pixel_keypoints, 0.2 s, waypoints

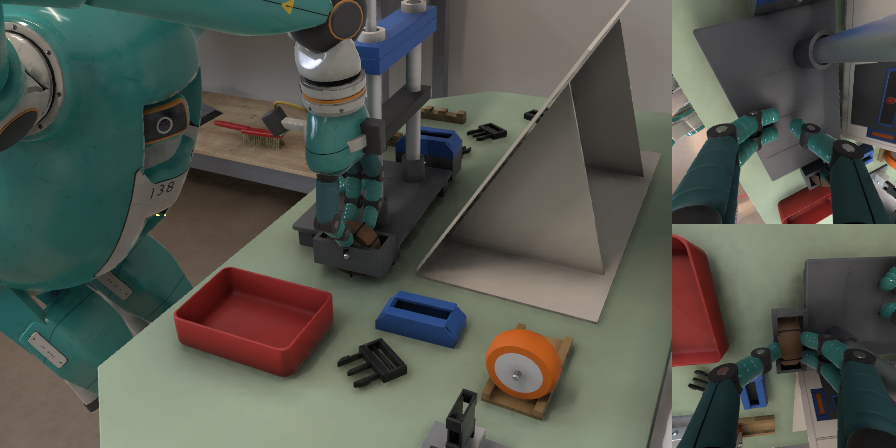R 13 6 736, 10 81 58, 43 -56 71, 18, tips 0 -10 144, 12 25 147, -12 25 146. L 27 -55 859, 27 92 30, 66 5 -75, 11, tips 0 15 145, 12 -13 147, -12 -14 146. Camera 1257, -5 -86 -51

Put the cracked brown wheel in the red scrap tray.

R500346492507507501516488487t500516492i500483495m500486496 L495298504532439501510438509t500500499i500495502m500488504
